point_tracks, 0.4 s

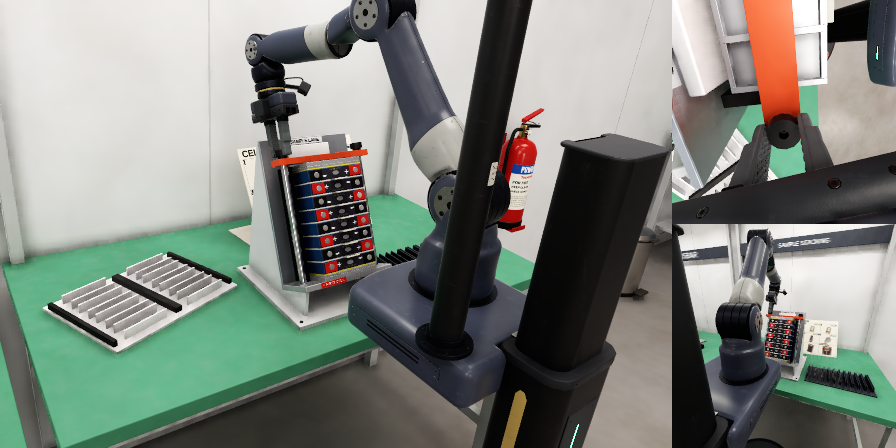R -123 -164 1235, 16 99 6, 70 -7 -71, 28. Base. Camera 704, 8 -91 -40
0: (271.2, 96.6, 1.228)
1: (273.4, 151.8, 1.252)
2: (287.0, 148.3, 1.218)
base: (0.000, 0.000, 0.000)

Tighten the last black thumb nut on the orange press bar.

0: (271.1, 96.9, 1.228)
1: (281.1, 150.5, 1.246)
2: (279.4, 150.1, 1.226)
